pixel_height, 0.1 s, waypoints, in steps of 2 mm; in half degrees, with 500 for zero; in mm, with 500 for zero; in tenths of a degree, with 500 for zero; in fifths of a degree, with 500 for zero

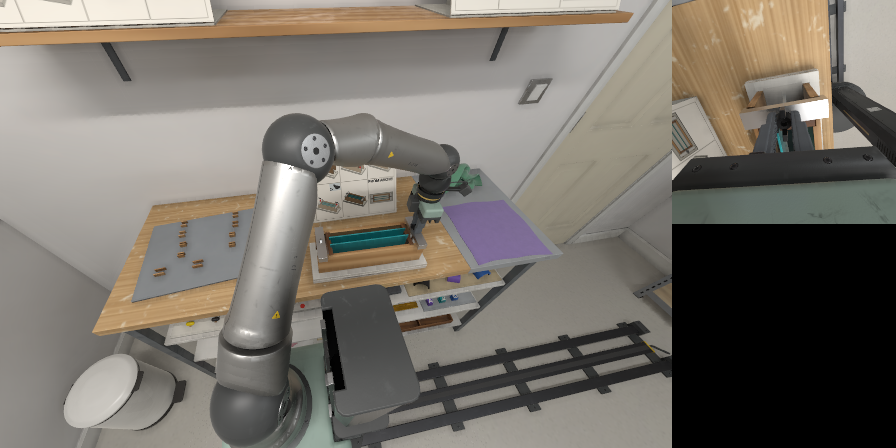R 240 535 472, 0 100 0, 7 0 -100, 17. Base. Head -100 48. Camera 1526, 0 74 67, 100 0 0

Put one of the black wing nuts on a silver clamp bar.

R415226494500511500483 B499500500
